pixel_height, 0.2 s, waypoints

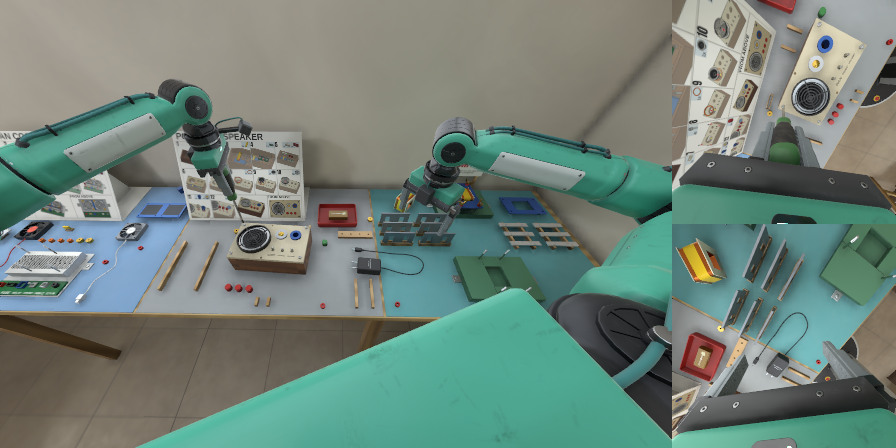R 222 426 396, 0 100 0, 64 0 -77, 110. L -284 380 463, 3 100 1, 14 1 -99, 29. Base. Head -20 49. Camera 611, 0 75 66, 100 0 0

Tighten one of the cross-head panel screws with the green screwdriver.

R421216185 L227185232500443500471 B500500500 E500500
